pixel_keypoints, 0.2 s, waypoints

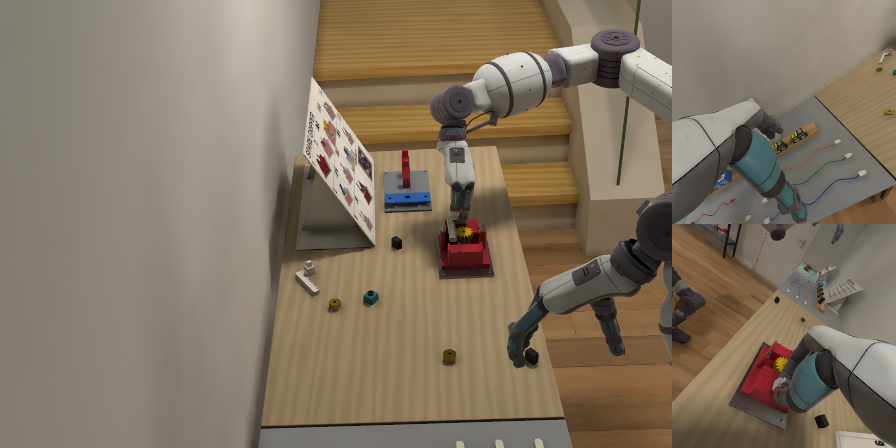R 293 -26 2151, 5 85 53, -8 53 -84, 3, tips 22 40 153, 24 73 155, 9 55 79. L 339 181 1347, 7 84 54, 100 -5 -5, 119, tips 21 14 152, 30 -130 154, 6 -130 154. Base. Camera 1257, -7 -84 -54

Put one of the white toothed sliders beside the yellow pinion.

R624418501623482500623488503t503516496i502484494m500500500 L735585500 B500500500
